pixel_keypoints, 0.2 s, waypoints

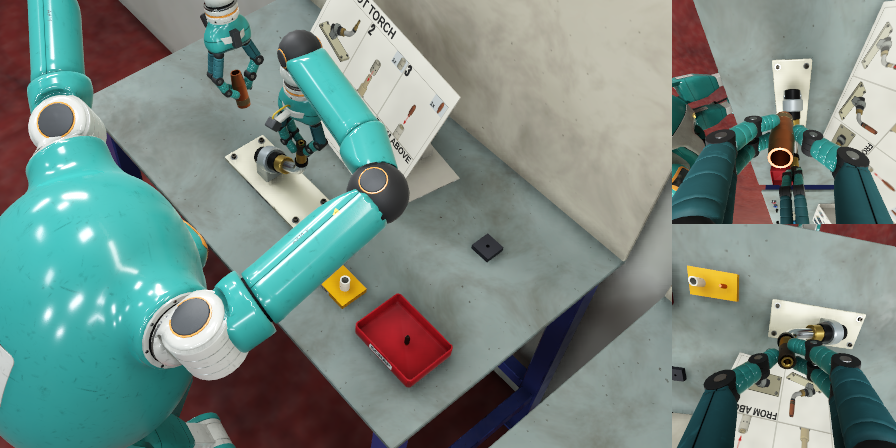R -63 -145 1630, -2 58 81, -78 -51 35, 9, tips 0 -13 145, 12 12 146, -12 14 147. L -183 -262 1671, 13 74 66, 82 -45 35, 13, tips 0 16 145, 12 -12 146, -12 -16 146. Base. Camera 2233, 2 -58 -81

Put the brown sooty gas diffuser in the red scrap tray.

R464314499470386500461377498t500508497i500494498m500492497 L390210500408290498399296501t500469482i500522490m500529485
